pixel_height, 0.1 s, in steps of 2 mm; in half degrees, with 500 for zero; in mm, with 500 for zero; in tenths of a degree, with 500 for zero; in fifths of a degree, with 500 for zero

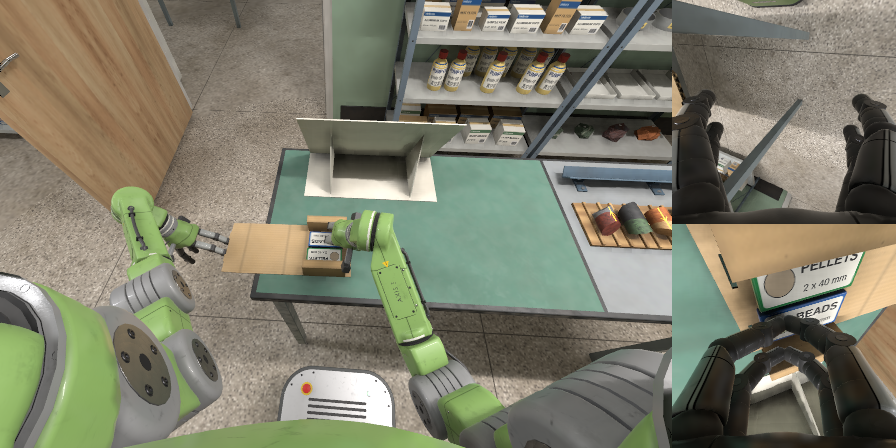R 6 699 394, -29 85 44, -94 -34 5, 0, tips 18 -5 145, 18 6 147, -18 5 147, -18 -5 147. L -375 783 386, 40 92 -2, -91 40 5, 126, tips 18 74 146, 18 -74 147, -18 -74 147, -18 74 147. Base. Head 4 58. Camera 1598, 0 85 53, 100 0 0

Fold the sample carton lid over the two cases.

R336237446500500500500t501509496i500481491m500482491r500518491 L210250413500500500500t500500500i500500500m500500500r500500500 B500500500
